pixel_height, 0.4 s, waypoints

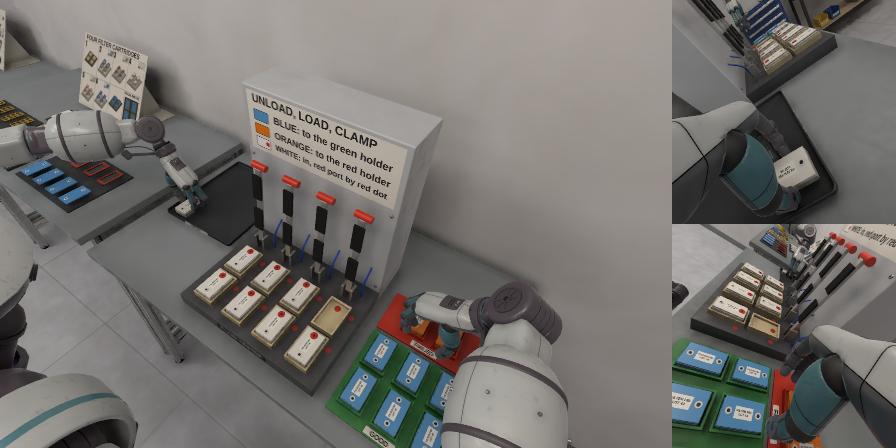R 234 699 362, 0 100 0, -66 0 75, 63, tips 21 16 153, 30 99 155, 5 100 155. L -450 802 880, 0 100 0, -84 0 54, 47, tips 21 -23 153, 30 -90 155, 6 -90 155. Base. Camera 795, 4 70 71, 100 -6 0

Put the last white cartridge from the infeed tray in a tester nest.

R424336096500499499501t500499500i500500500m500500500 L186195023500500500483t501481497i500512498m500506498 B500501500
